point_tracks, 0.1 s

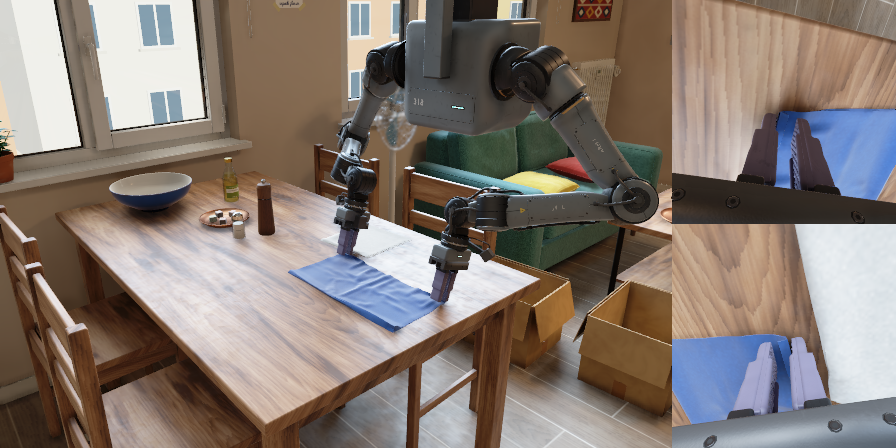R 26 77 1582, -22 96 16, 75 6 66, 17. L 252 173 1320, -23 96 16, -75 -6 -66, 17. Base. Camera 658, -2 -93 -36
0: (353.3, 209.5, 1.563)
1: (339.3, 249.3, 1.570)
2: (348.6, 249.7, 1.595)
10: (452.0, 247.2, 1.300)
11: (434.3, 294.6, 1.308)
12: (443.7, 294.3, 1.332)
base: (0.000, 0.000, 0.000)

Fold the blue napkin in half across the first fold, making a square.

0: (354.3, 208.9, 1.565)
1: (340.4, 248.6, 1.572)
2: (349.8, 249.0, 1.597)
10: (452.6, 246.5, 1.302)
11: (435.3, 294.0, 1.310)
12: (444.7, 293.5, 1.334)
